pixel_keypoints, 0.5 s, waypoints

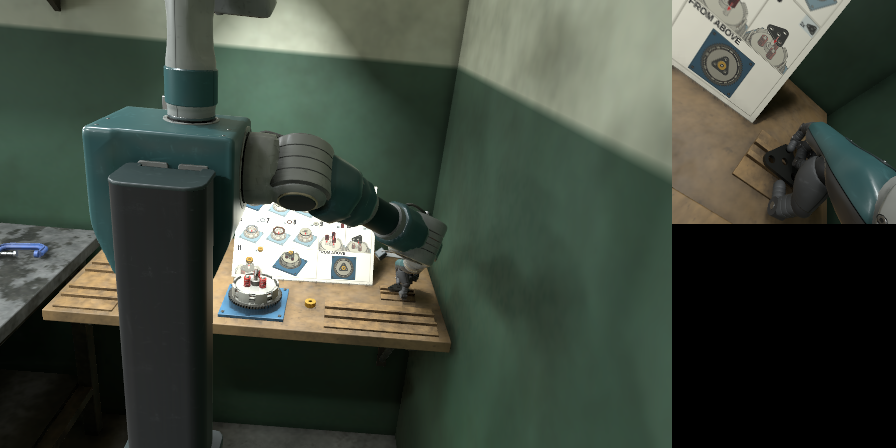R 188 198 1543, -8 90 43, -4 -44 90, 28, tips 16 17 106, 16 77 107, 6 43 75, -10 40 66, -21 39 59. Base. Camera 757, 9 -92 -38

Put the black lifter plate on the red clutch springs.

R568546499563604502561593497t500500500i500500500m500500500r500500500l499500500 B500500500
